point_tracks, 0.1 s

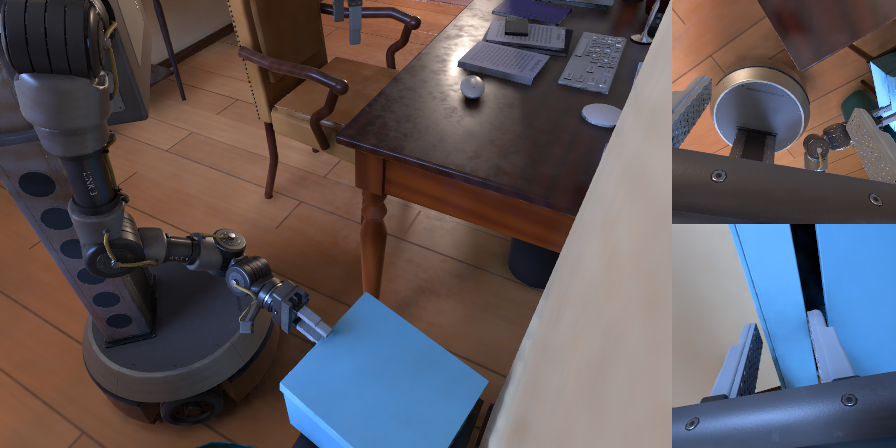R -23 220 936, 77 53 -35, -10 65 76, 38. L 21 -397 957, 3 72 69, 25 67 -70, 110. Camera 1360, -3 -72 -69
0: (278.4, 299.2, 0.978)
1: (324.3, 327.7, 0.914)
2: (322.0, 341.6, 0.958)
10: (344.5, -40.9, 0.874)
11: (354.7, 37.8, 0.911)
12: (337.3, 13.5, 1.003)

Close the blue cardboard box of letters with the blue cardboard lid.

0: (276.6, 297.7, 0.979)
1: (322.4, 326.2, 0.914)
2: (320.2, 340.0, 0.959)
10: (344.3, -41.1, 0.874)
11: (354.5, 37.6, 0.911)
12: (337.1, 13.4, 1.002)
